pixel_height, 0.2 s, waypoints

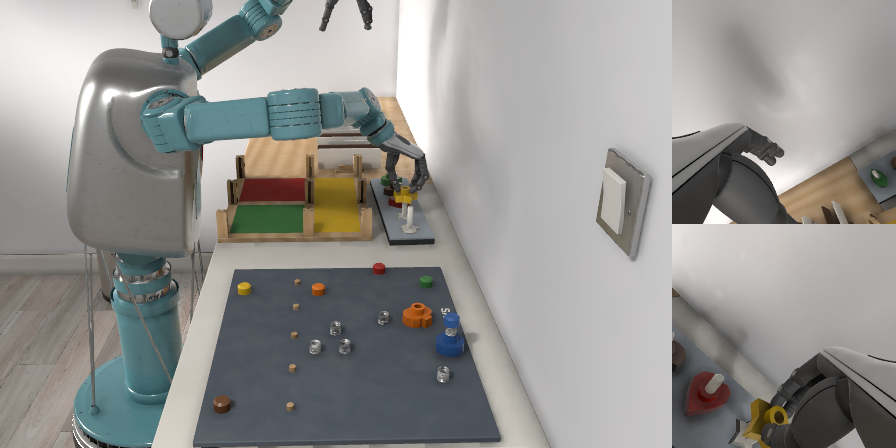R 161 558 1459, 2 100 2, 100 -3 6, 17, tips 15 28 124, 21 60 125, 4 60 125. L 24 238 1756, 0 100 0, -97 0 -25, 96, tips 15 12 123, 21 -106 124, 4 -106 125. Base. Camera 652, 0 41 91, 100 0 0

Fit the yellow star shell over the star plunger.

R405188088499501499486t501508498i500495498m500499499 B500500500
